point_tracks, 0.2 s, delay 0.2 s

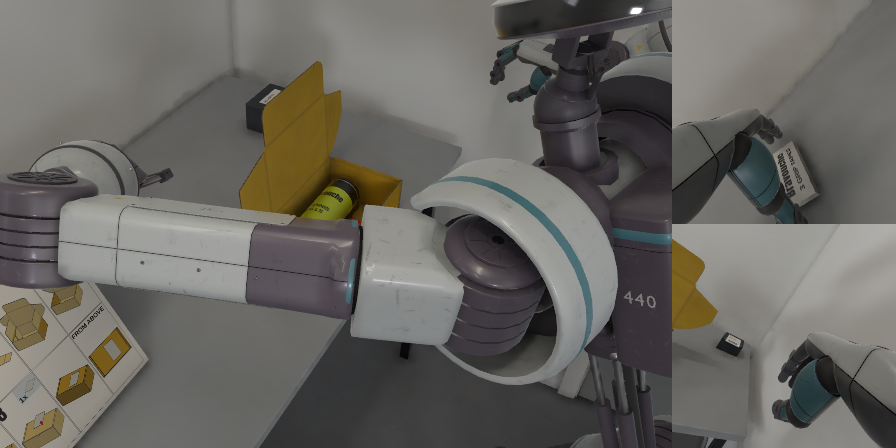R 377 -306 1594, -40 41 82, -60 -79 10, 31, tips 21 32 153, 30 84 155, 6 84 154. L -459 30 1423, -10 79 60, 69 49 -54, 119, tips 21 17 150, 30 -133 152, 6 -134 153. Base. Camera 1810, 4 -76 -65
0: (539.9, 52.3, 1.495)
1: (512.6, 94.0, 1.591)
2: (498.2, 76.0, 1.596)
3: (0.021, 0.032, 0.153)
4: (0.030, 0.084, 0.155)
5: (0.006, 0.084, 0.154)
10: (96.7, 188.3, 1.350)
11: (121.6, 256.3, 1.386)
12: (85.4, 220.9, 1.460)
13: (0.021, 0.017, 0.150)
14: (0.030, -0.133, 0.152)
15: (0.006, -0.134, 0.153)
base: (0.000, 0.000, 0.000)

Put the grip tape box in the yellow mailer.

0: (539.8, 52.3, 1.495)
1: (512.6, 94.0, 1.591)
2: (498.1, 76.0, 1.596)
3: (0.021, 0.033, 0.153)
5: (0.006, 0.084, 0.155)
10: (96.6, 196.1, 1.366)
11: (121.6, 262.9, 1.402)
12: (85.2, 227.9, 1.476)
13: (0.021, 0.018, 0.150)
